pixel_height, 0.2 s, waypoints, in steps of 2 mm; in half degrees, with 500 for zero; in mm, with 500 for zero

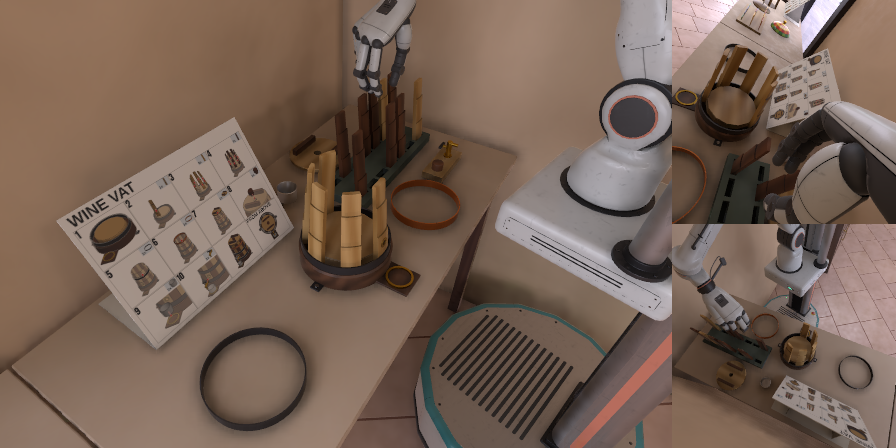R 114 479 1006, 3 100 1, -77 3 -63, 39, tips 21 36 176, 33 96 178, 9 97 178, -14 57 94, -30 56 84. Camera 1533, 0 68 73, 100 0 0

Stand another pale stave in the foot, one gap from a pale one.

R387079526501515500499t500500500i500500500m500500500l500500500
